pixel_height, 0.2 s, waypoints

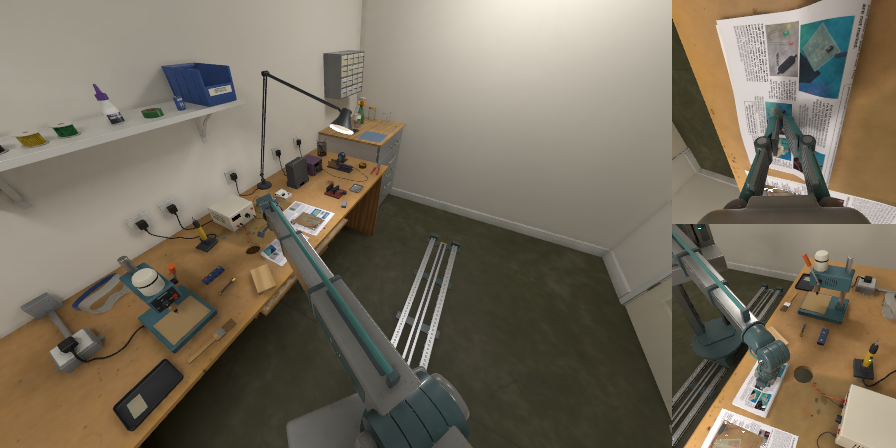R -254 801 779, 25 96 -15, -82 29 49, 12. Base. Camera 816, 0 66 76, 100 0 0

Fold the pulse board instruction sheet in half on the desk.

R284242014509500515500 B500500500
